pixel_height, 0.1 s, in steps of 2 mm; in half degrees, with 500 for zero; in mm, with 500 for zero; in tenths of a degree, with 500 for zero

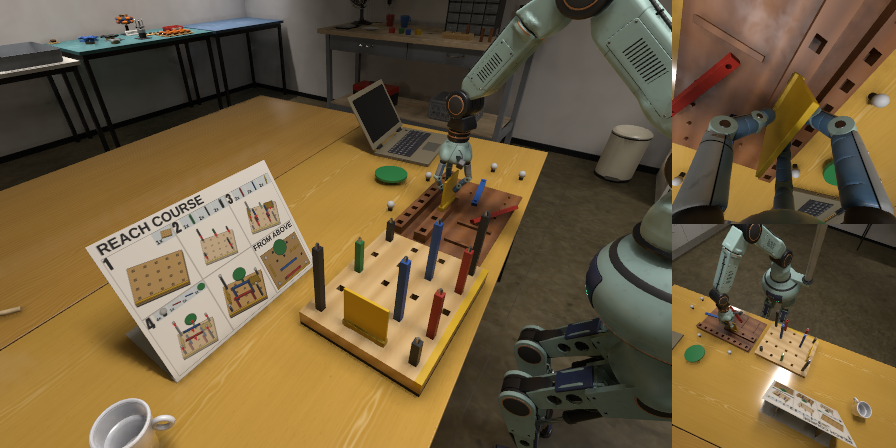R 338 552 971, 0 100 0, -80 0 59, 24, tips 0 -20 147, 17 10 146, -17 10 147. Base. Camera 1373, -1 58 81, 100 1 0

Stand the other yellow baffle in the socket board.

R448185411500500500491t500505500i496498500m504498500 B500500500
